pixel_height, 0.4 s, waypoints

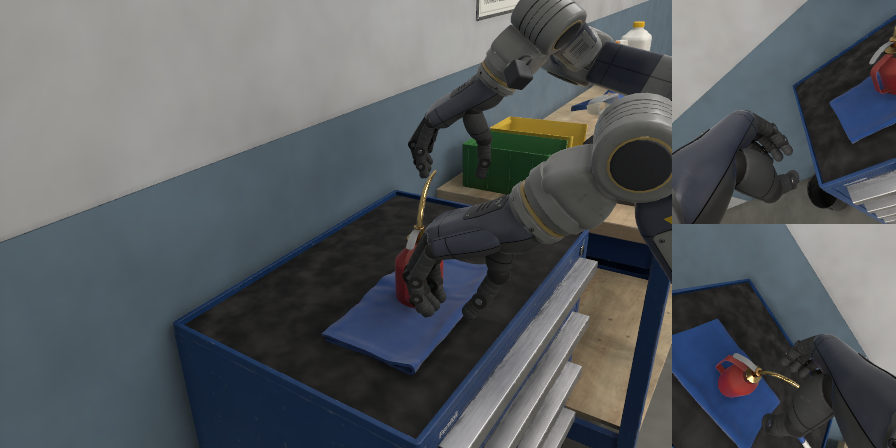R 154 277 784, 4 99 13, -95 0 32, 66, tips 15 6 124, 21 87 126, 4 87 125, -13 87 122, -27 89 109. L 103 321 498, -15 99 9, 85 17 -49, 20, tips 15 -29 124, 21 -64 125, 4 -64 125, -13 -65 122, -28 -66 109. Camera 515, -3 41 91, 100 6 0

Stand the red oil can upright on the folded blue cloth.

R478160251500500499501t500499500i500500500m500501501r500500500l500499500 L452299194500500500501t500500500i500500500r500501500l500500500
